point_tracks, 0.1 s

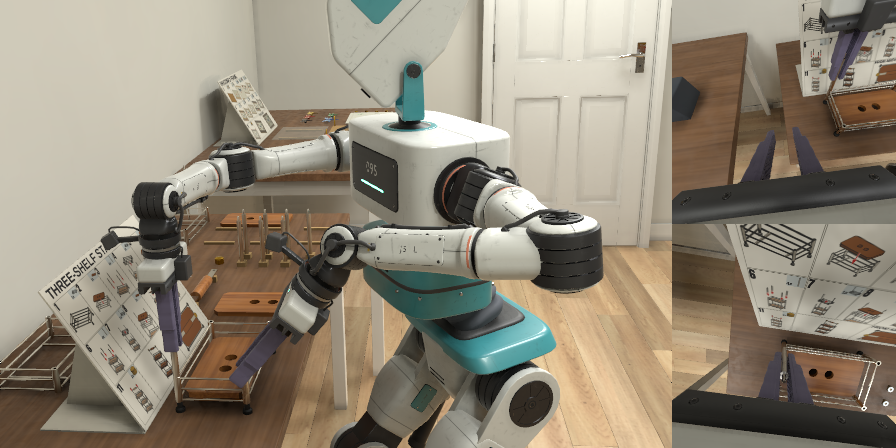R -286 207 1315, 4 95 31, 11 -31 94, 11. L -141 222 1136, -61 73 31, 10 -31 94, 32. Base. Camera 729, -4 -95 -31
0: (164.1, 277.7, 1.278)
1: (169.2, 345.2, 1.300)
2: (174.6, 337.1, 1.329)
10: (289.0, 314.2, 1.099)
11: (246.1, 360.7, 1.160)
12: (238.5, 377.9, 1.111)
base: (0.000, 0.000, 0.000)

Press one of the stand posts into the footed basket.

0: (164.4, 281.9, 1.281)
1: (170.4, 347.7, 1.308)
2: (173.9, 342.4, 1.327)
10: (288.7, 314.5, 1.099)
11: (245.9, 361.1, 1.161)
12: (238.4, 378.3, 1.111)
